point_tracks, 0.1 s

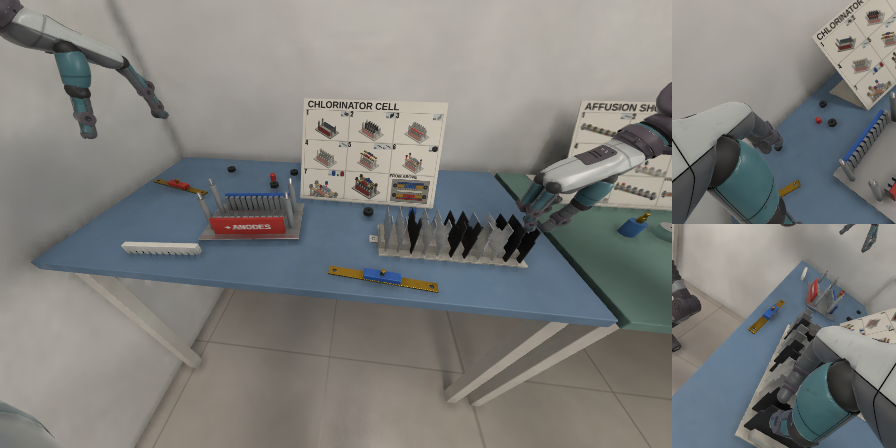R 425 -1 466, 0 76 65, -99 -7 9, 4, tips 21 41 154, 24 75 155, 8 55 93. L -433 -218 464, 0 76 65, -37 60 -71, 119, tips 21 13 152, 30 -130 154, 6 -130 154. Camera 417, 0 -76 -65
0: (579.9, 169.8, 0.388)
1: (545.3, 222.9, 0.465)
2: (533.0, 222.1, 0.467)
3: (0.021, 0.041, 0.154)
4: (0.024, 0.075, 0.155)
5: (0.008, 0.055, 0.093)
10: (83.6, 43.6, 0.386)
11: (87.3, 128.1, 0.415)
12: (157.1, 109.5, 0.513)
13: (0.021, 0.013, 0.152)
14: (0.030, -0.130, 0.154)
15: (0.006, -0.130, 0.154)

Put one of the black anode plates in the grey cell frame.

0: (577.4, 172.9, 0.392)
1: (543.4, 225.1, 0.469)
2: (531.4, 224.3, 0.471)
3: (0.021, 0.040, 0.154)
